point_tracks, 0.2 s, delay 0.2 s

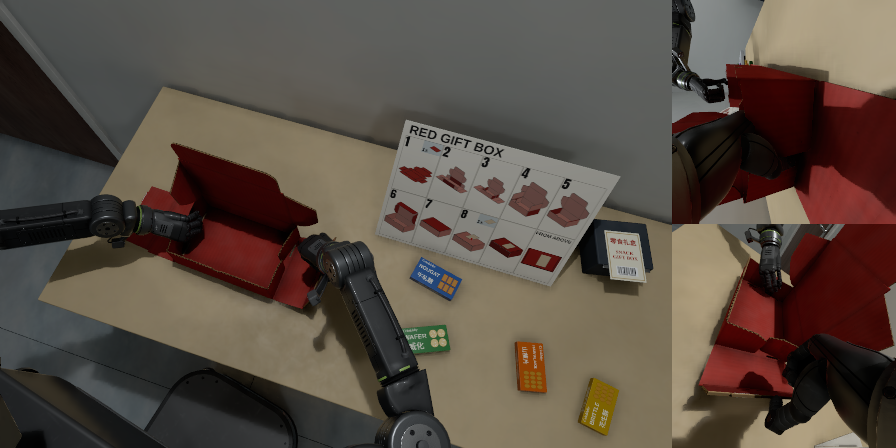R -45 87 967, 3 43 90, -66 -67 34, 9, tips 12 10 91, 16 27 66, 5 36 62, -8 34 56, -18 33 50. L -339 2 1091, 32 -22 92, -86 -47 19, 0, tips 12 -34 103, 17 -44 105, 4 -43 105, -10 -42 102, -23 -40 92. Base. Camera 1027, 0 -39 -92
0: (308.7, 241.9, 0.858)
1: (317.9, 268.9, 0.962)
2: (309.2, 259.3, 0.972)
3: (0.012, 0.010, 0.091)
4: (0.016, 0.027, 0.066)
5: (0.005, 0.036, 0.062)
6: (-0.008, 0.034, 0.056)
7: (-0.018, 0.033, 0.050)
10: (159.3, 236.0, 0.981)
11: (190.0, 221.7, 1.093)
12: (196.7, 225.6, 1.089)
13: (0.012, -0.034, 0.103)
14: (0.017, -0.044, 0.105)
15: (0.004, -0.043, 0.105)
16: (-0.010, -0.042, 0.102)
17: (-0.023, -0.040, 0.092)
base: (0.000, 0.000, 0.000)

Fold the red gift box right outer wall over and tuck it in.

0: (295.3, 233.5, 0.847)
1: (305.8, 261.7, 0.950)
2: (297.3, 252.3, 0.960)
3: (0.013, 0.011, 0.090)
5: (0.005, 0.036, 0.063)
10: (160.2, 238.3, 0.990)
11: (191.0, 222.7, 1.101)
12: (197.6, 226.6, 1.097)
13: (0.016, -0.062, 0.088)
14: (0.016, -0.028, 0.097)
15: (0.004, -0.035, 0.101)
16: (-0.010, -0.040, 0.101)
17: (-0.022, -0.039, 0.091)
